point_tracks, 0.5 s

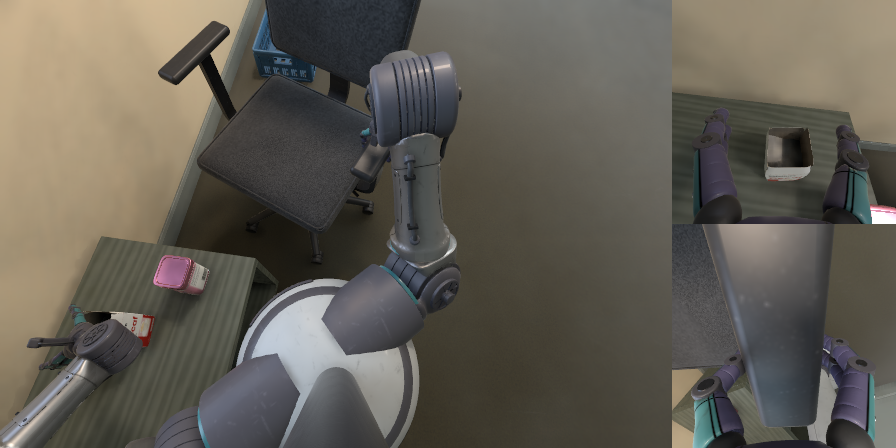R 96 -168 675, 0 36 93, 87 46 -18, 54, tips 0 -34 96, 8 31 97, -8 31 97. L -494 203 533, -88 9 47, 10 -93 36, 83, tips 0 50 96, 8 -49 97, -8 -49 97. Camera 815, 0 -36 -93
0: (385.0, 112.1, 0.563)
1: (362.7, 142.9, 0.682)
2: (391.6, 156.3, 0.668)
3: (0.000, -0.034, 0.096)
4: (0.008, 0.031, 0.097)
5: (-0.008, 0.031, 0.097)
10: (93.7, 342.2, 0.476)
11: (72.8, 306.1, 0.552)
12: (48.0, 367.2, 0.514)
13: (0.000, 0.050, 0.096)
14: (0.008, -0.049, 0.097)
15: (-0.008, -0.049, 0.097)

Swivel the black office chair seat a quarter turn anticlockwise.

0: (397.8, 97.4, 0.577)
1: (375.5, 132.8, 0.692)
2: (399.7, 140.1, 0.685)
3: (0.000, 0.003, 0.085)
4: (0.008, 0.000, 0.089)
5: (-0.008, 0.000, 0.089)
10: (93.7, 342.2, 0.476)
11: (72.8, 306.1, 0.551)
12: (47.9, 367.2, 0.514)
